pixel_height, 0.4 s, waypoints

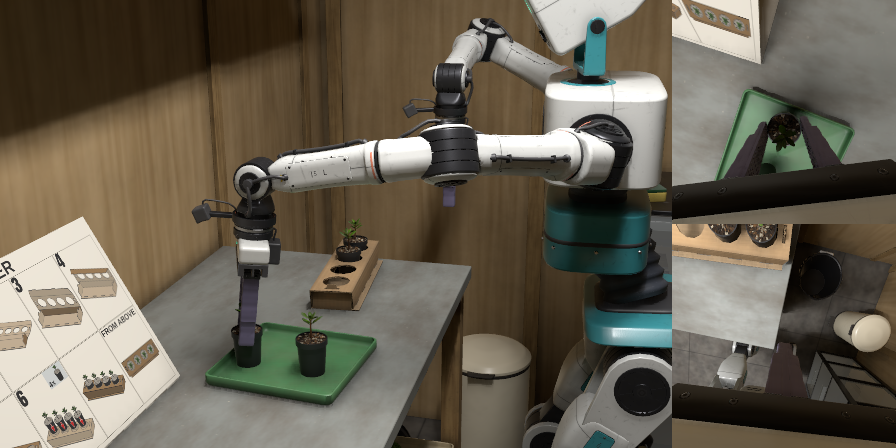R 225 544 1846, 0 100 0, 24 0 97, 0. L -165 618 1369, -12 99 -1, -13 0 99, 51. Base. Camera 681, -1 30 95, 100 3 0

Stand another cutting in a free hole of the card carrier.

R448200137500500500501 L246300113500498500498
